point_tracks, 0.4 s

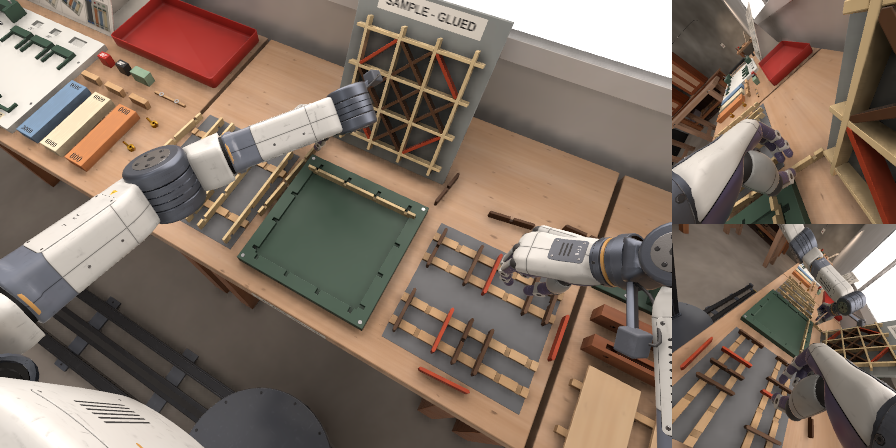R 279 92 612, 5 45 89, -86 -44 27, 7, tips 15 31 124, 16 62 125, 6 44 74, -10 40 66, -21 39 59. L -53 -178 878, -1 41 91, 82 52 -22, 14, tips 15 -32 124, 24 -61 125, 6 -62 126, -10 -40 66, -21 -39 60. Camera 740, -5 -45 -89
0: (553.1, 253.1, 0.505)
1: (527.5, 287.7, 0.608)
2: (510.3, 279.3, 0.615)
3: (0.015, 0.031, 0.124)
4: (0.016, 0.062, 0.125)
5: (0.006, 0.044, 0.074)
6: (-0.010, 0.040, 0.066)
7: (-0.021, 0.039, 0.059)
10: (307.7, 103.9, 0.768)
11: (316.9, 145.0, 0.874)
12: (304.2, 137.4, 0.882)
13: (0.015, -0.032, 0.124)
14: (0.024, -0.061, 0.125)
15: (0.006, -0.062, 0.126)
16: (-0.010, -0.040, 0.066)
17: (-0.021, -0.039, 0.060)

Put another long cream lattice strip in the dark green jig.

0: (553.1, 253.0, 0.505)
1: (527.6, 287.6, 0.608)
2: (510.2, 279.1, 0.616)
3: (0.015, 0.032, 0.125)
4: (0.015, 0.062, 0.125)
7: (-0.021, 0.039, 0.060)
10: (308.3, 110.5, 0.785)
11: (317.3, 150.1, 0.891)
12: (304.7, 142.7, 0.898)
15: (0.006, -0.062, 0.125)
